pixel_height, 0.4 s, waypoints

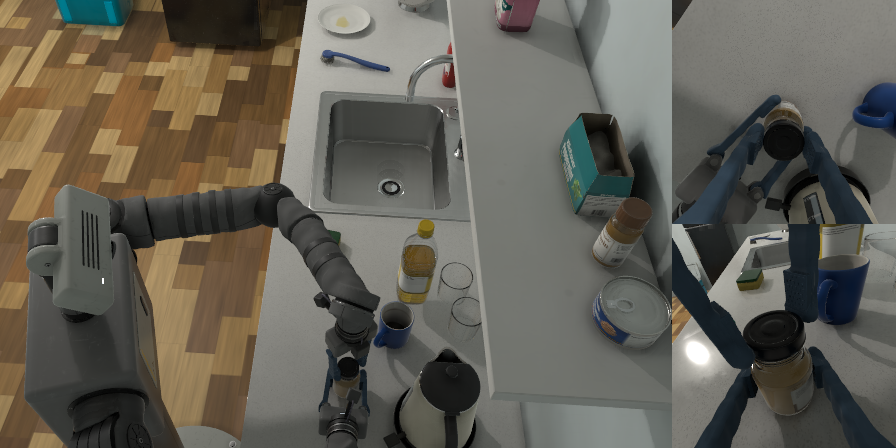R 64 1303 609, 8 41 91, 100 0 -9, 55. L 63 1230 603, 0 100 0, 85 0 53, 48. Camera 1338, 2 78 63, 100 -3 0

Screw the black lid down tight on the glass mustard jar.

R346376035500500500491 L347366101500500500491
